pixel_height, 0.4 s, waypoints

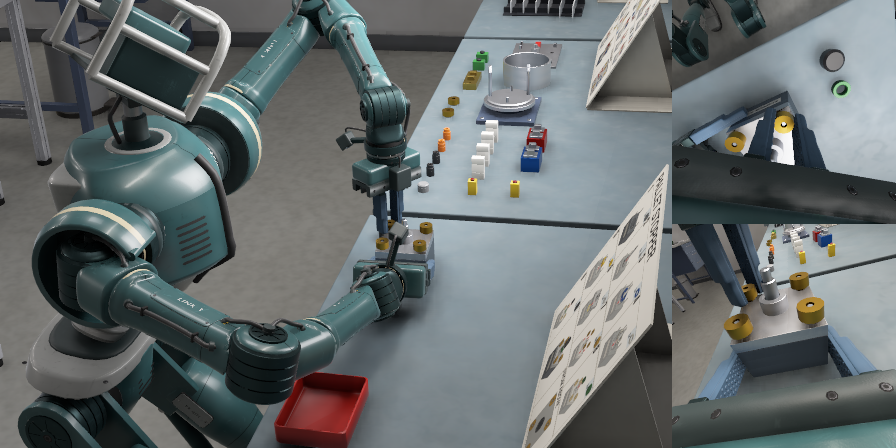R 46 917 1609, 23 29 93, 97 0 -24, 84. L 30 871 1677, 0 100 0, 80 0 61, 20. Base. Camera 943, -3 46 89, 100 7 0

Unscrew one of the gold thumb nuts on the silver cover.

R401264026500500500490 L389222072500404500480
